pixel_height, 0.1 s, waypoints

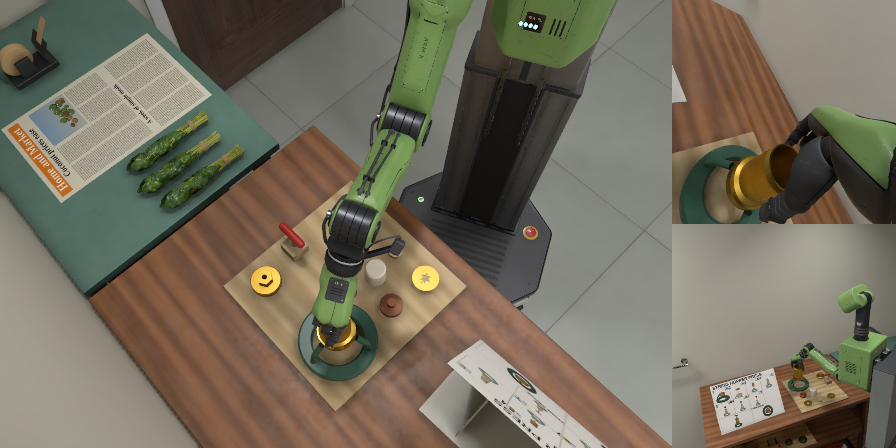R -50 1104 345, -15 99 4, -24 0 -97, 52, tips 15 1 125, 15 92 126, 6 44 74, -10 40 66. Camera 1271, -4 90 44, 100 4 0

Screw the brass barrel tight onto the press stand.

R334317167500501500494t500504500i500496500m500500499r500500499
